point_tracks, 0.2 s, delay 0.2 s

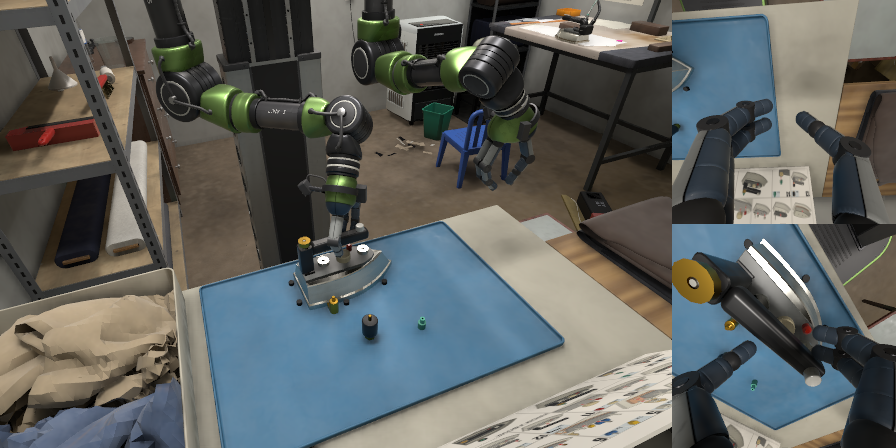R 15 35 813, 4 80 59, 26 -58 77, 57, tips 0 -38 136, 12 37 137, -12 36 137. L 331 -91 820, 4 81 59, 98 -15 15, 25, tips 0 22 145, 12 -21 147, -12 -21 146. Base. Camera 1419, -4 -81 -59
0: (340.6, 189.1, 0.742)
1: (337.7, 252.8, 0.784)
2: (347.2, 229.0, 0.843)
3: (0.000, -0.038, 0.136)
4: (0.012, 0.037, 0.137)
5: (-0.012, 0.036, 0.137)
10: (512.5, 121.1, 0.750)
11: (509.8, 176.4, 0.824)
12: (489.1, 179.5, 0.817)
13: (0.000, 0.022, 0.145)
14: (0.012, -0.021, 0.147)
15: (-0.012, -0.021, 0.146)
base: (0.000, 0.000, 0.000)

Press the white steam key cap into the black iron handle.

0: (342.4, 190.7, 0.736)
1: (338.6, 254.5, 0.778)
2: (348.4, 230.9, 0.837)
5: (-0.012, 0.034, 0.137)
10: (512.7, 121.3, 0.750)
11: (509.9, 176.6, 0.824)
12: (489.2, 179.7, 0.817)
15: (-0.012, -0.020, 0.146)
